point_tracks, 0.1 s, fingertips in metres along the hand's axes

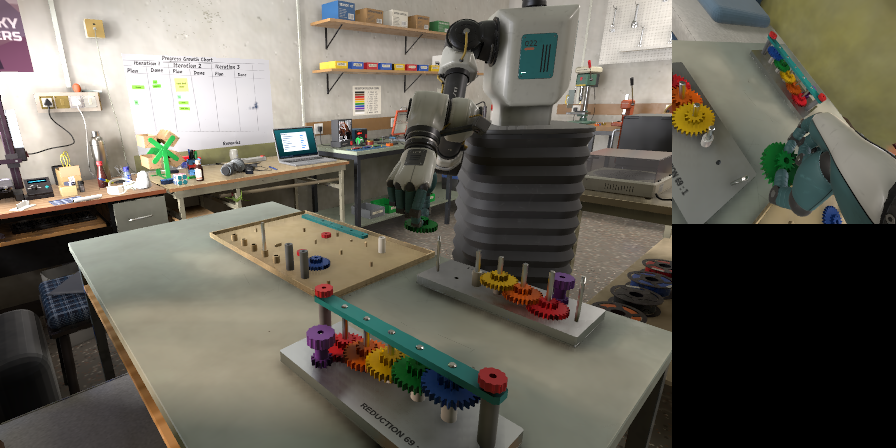R 153 3 726, 5 96 29, -42 28 -86, 12, tips 16 27 106, 17 65 108, 6 44 67, -10 42 60, -22 40 55. Base. Camera 1160, -3 -95 -30
0: (420.2, 158.0, 0.692)
1: (421.6, 222.1, 0.740)
2: (417.2, 227.1, 0.712)
3 thumb: (0.016, 0.027, 0.106)
4 index: (0.017, 0.065, 0.108)
5 middle: (0.006, 0.044, 0.067)
6 ring: (-0.010, 0.042, 0.060)
7 little: (-0.022, 0.040, 0.055)
base: (0.000, 0.000, 0.000)

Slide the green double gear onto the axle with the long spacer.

0: (440.0, 158.9, 0.677)
1: (440.3, 224.6, 0.723)
2: (436.5, 229.4, 0.697)
3 thumb: (0.016, 0.028, 0.105)
4 index: (0.018, 0.062, 0.107)
6 ring: (-0.010, 0.042, 0.059)
7 little: (-0.021, 0.040, 0.054)
